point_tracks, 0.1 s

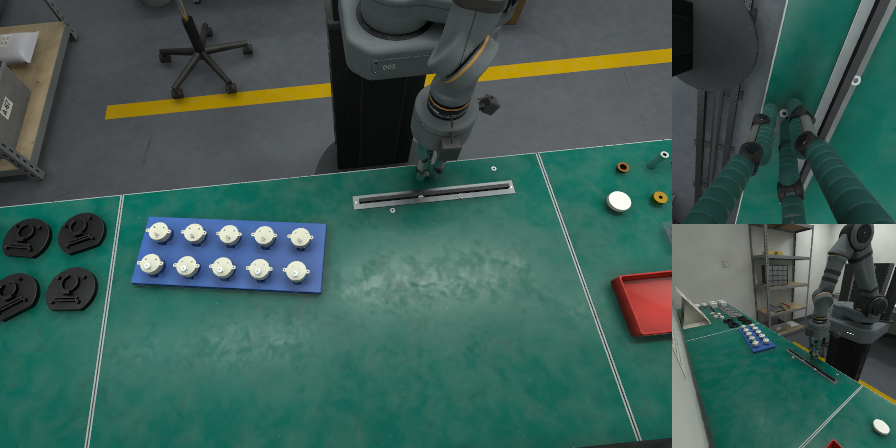R 183 -106 827, 4 41 91, 89 40 -22, 15. Base. Camera 1528, -4 -41 -91
0: (437.2, 133.8, 0.718)
1: (418.0, 167.1, 0.831)
2: (434.5, 173.5, 0.823)
base: (0.000, 0.000, 0.000)

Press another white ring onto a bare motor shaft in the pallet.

0: (437.0, 134.1, 0.719)
1: (417.8, 167.4, 0.832)
2: (434.3, 173.8, 0.824)
